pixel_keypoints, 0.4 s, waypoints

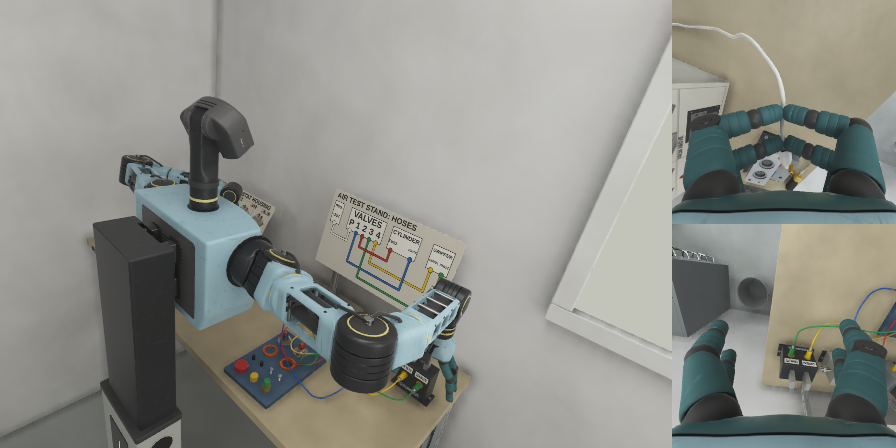R 205 355 885, -16 91 39, -85 -32 41, 112, tips 19 -66 131, 19 66 131, -19 66 131, -19 -66 131. L -391 96 1386, -15 91 39, -26 34 -90, 0, tips 19 6 111, 19 -8 110, -19 -7 110, -19 7 110. Base. Camera 856, 15 -91 -39

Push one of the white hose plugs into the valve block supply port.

R600665500613746502562707498t500500500i500500500m500500500r500500500 L398466486393512490399511486t500496498i500506496m500505496r500495496 B500500500
